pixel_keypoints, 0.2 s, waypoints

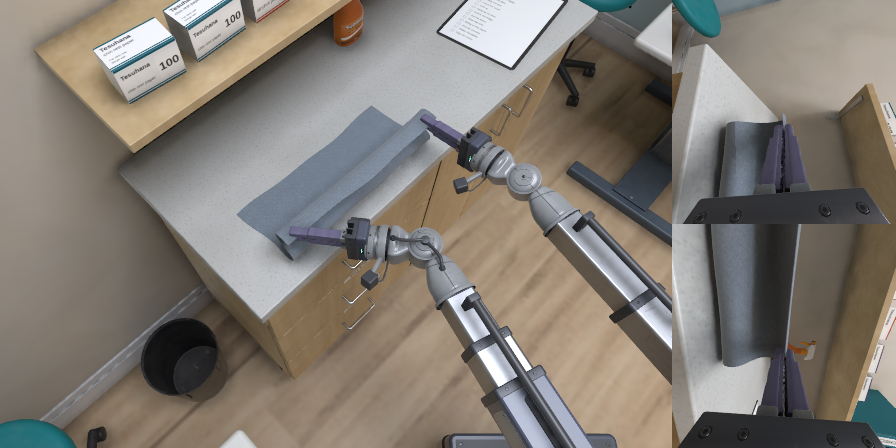R 191 -215 1080, -70 -57 42, -9 -52 -85, 2. L -74 18 962, -98 -11 19, -10 -53 -84, 2. Camera 1865, -1 -46 -89

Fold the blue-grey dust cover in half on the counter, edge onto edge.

R616377526572339523572331529 L504505529443492532445499527
